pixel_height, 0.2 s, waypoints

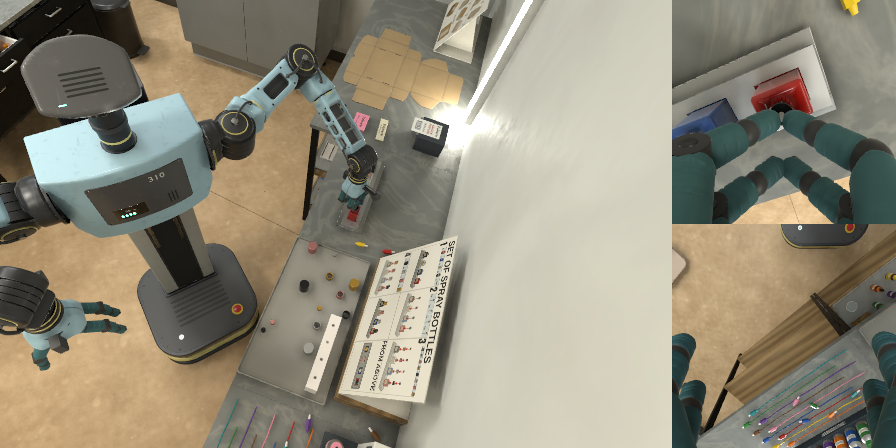R -373 799 189, 0 100 0, 85 0 52, 112, tips 19 -66 131, 19 66 131, -19 66 131, -19 -66 131. L 193 1104 732, 2 100 0, -67 1 -74, 0, tips 18 7 129, 19 -10 129, -19 -6 129, -19 6 129. Base. Camera 1198, 11 86 50, 99 -13 0

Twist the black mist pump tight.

R080337399500500500500 L351202085501510503499t500495499i500511496m500508496r500492496 B500500500
